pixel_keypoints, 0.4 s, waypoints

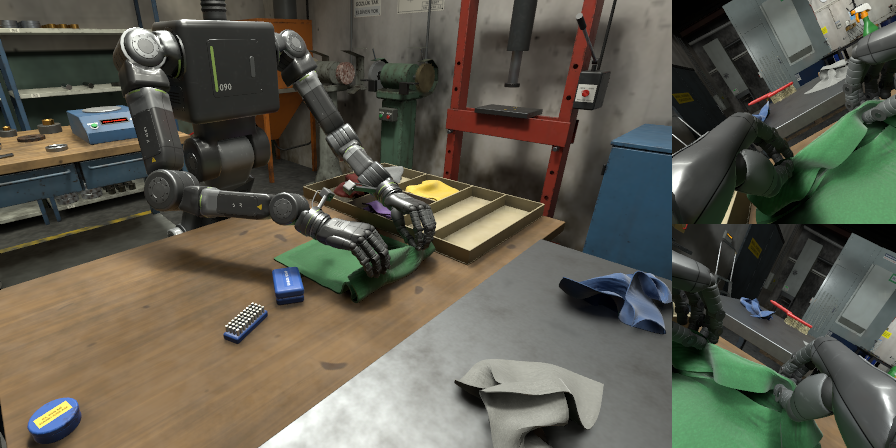R 88 87 807, 56 80 19, 66 -30 -70, 0, tips 17 46 121, 20 61 126, 3 60 126, -13 53 121, -27 56 109. L 179 49 890, 19 97 -16, -51 24 83, 0, tips 17 -46 121, 21 -62 126, 4 -60 125, -12 -54 122, -27 -56 109. Base. Camera 1272, -2 -91 -42

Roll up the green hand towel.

R512497495546568484550564489t502518491i500480492m501490496r500501500l500499500 L569460497580536489586533489t502481490i499519493m500509496r500500500l500500500
